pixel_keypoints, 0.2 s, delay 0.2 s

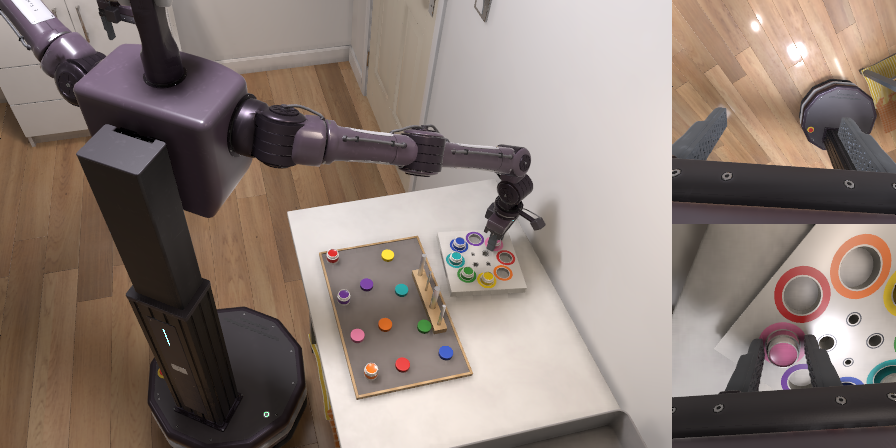R 429 45 1609, -2 64 77, -62 59 -51, 39. L -570 -509 1654, -2 64 77, 92 30 -23, 110. Base. Camera 1302, 2 -64 -77

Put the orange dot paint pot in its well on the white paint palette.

R670470487 L283164500314233500275216500 B500500500
